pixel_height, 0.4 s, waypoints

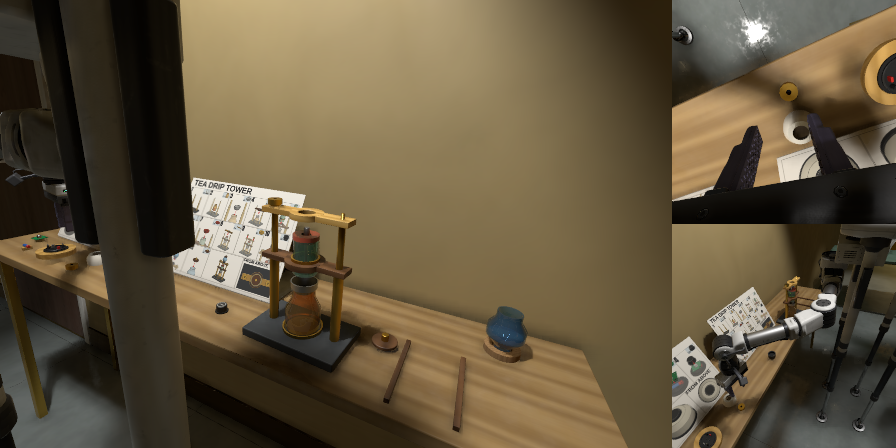R -743 295 851, 0 100 -1, -82 1 58, 46. Base. Camera 432, 2 28 96, 100 -6 0

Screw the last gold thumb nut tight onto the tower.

R068247066501489500500
